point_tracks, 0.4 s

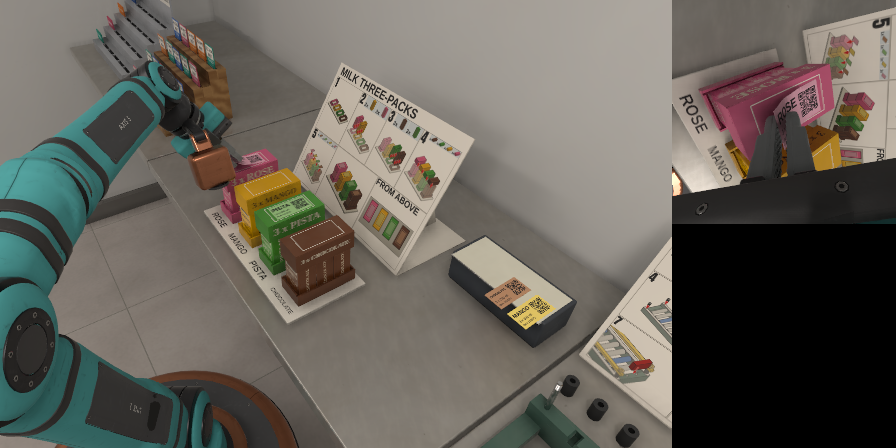R -215 -137 1006, 49 41 77, 67 -74 -3, 7. Base. Camera 694, 0 -77 -64
0: (191.5, 125.1, 0.913)
1: (228.3, 162.3, 1.006)
2: (236.8, 152.9, 1.005)
base: (0.000, 0.000, 0.000)

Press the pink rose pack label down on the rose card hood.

0: (186.6, 123.9, 0.906)
1: (221.1, 164.1, 0.999)
2: (230.7, 154.5, 0.999)
